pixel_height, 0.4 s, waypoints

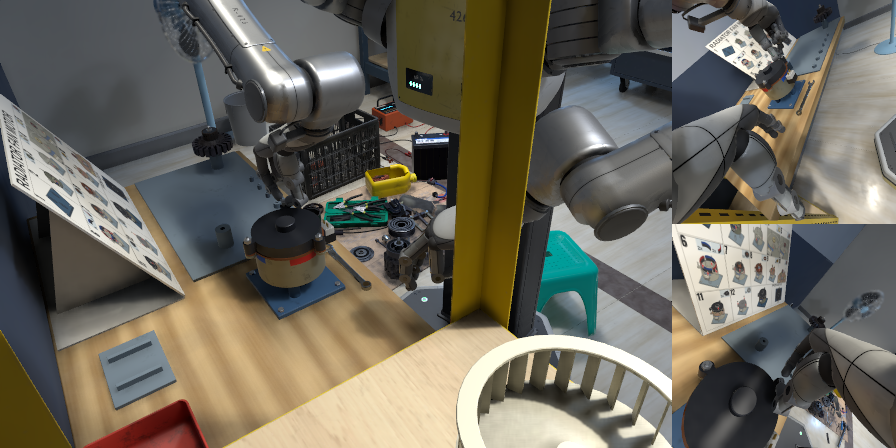R -117 442 721, 0 100 0, -69 0 72, 4, tips 17 37 122, 19 65 123, 7 48 68, -11 46 61. L 124 485 556, 0 100 0, 98 0 -21, 104, tips 9 10 133, 26 -112 134, 7 -112 135, -11 -43 71. Base. Camera 553, -5 56 82, 100 8 0

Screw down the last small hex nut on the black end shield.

R284200111500494500503t499498500i500502500m500499511r500498508 L457279067500500500499t500500501i500500500m500499500r500500500 B500500500
